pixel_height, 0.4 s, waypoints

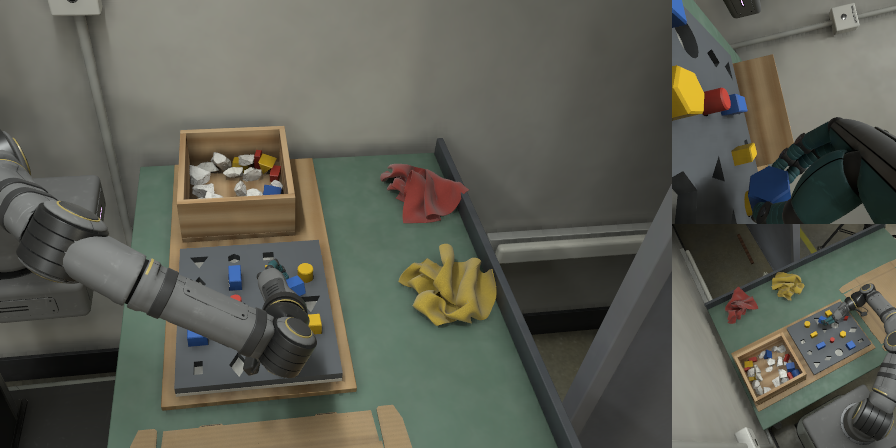R -45 813 726, 25 76 60, -48 -44 76, 29, tips 13 18 104, 17 59 105, 3 59 105. Base. Camera 897, 3 67 74, 100 -5 0

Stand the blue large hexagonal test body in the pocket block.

R281287090494519533486t501510498i500492499m500497499
